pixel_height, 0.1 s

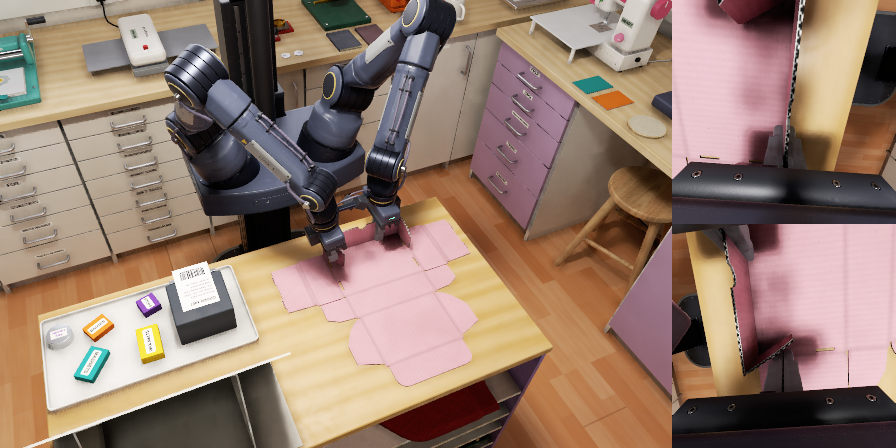R 15 1006 853, 16 99 7, 39 0 -92, 0. L 127 1034 945, 1 100 -2, -39 2 92, 3. Base. Camera 1051, 2 73 69, 100 -2 0

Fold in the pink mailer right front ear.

R337245046500500500505 L376236006502500501498 B500500500
